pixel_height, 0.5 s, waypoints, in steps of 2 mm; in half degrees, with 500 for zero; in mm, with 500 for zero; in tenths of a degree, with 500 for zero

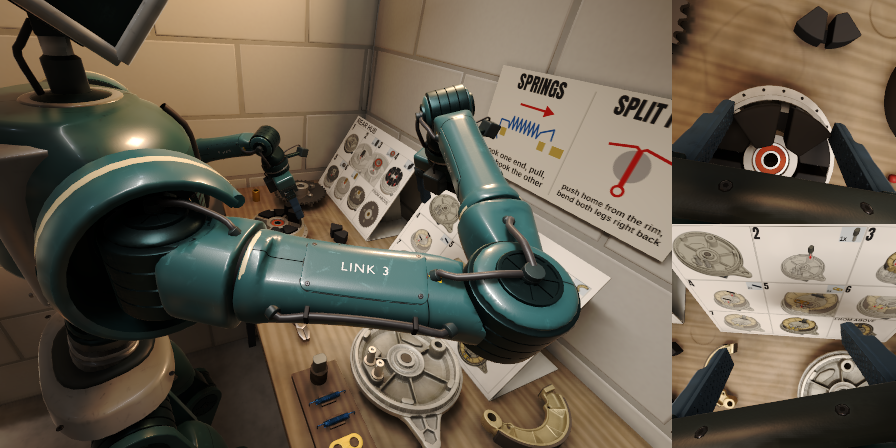R 237 299 548, 33 91 26, 62 0 -78, 102. L -85 480 833, 33 93 14, 39 0 -92, 90. Base. Camera 1454, 4 54 84, 100 -7 0

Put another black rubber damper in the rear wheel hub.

R448207577 L294207482494501514488 B500500500
